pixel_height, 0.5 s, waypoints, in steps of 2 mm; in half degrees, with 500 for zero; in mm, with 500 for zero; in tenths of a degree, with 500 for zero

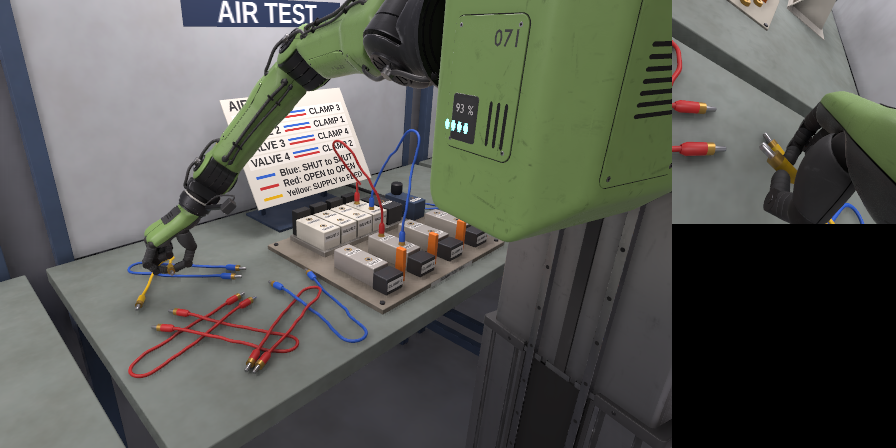R -333 453 809, -8 100 4, -86 -5 -51, 2, tips 21 34 106, 18 57 107, 6 45 63, -10 43 56. Base. Camera 1361, 0 39 92, 100 0 0

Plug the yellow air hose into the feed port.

R172296426500500500498t500510496i502490495m500500500r500500500 B500500500
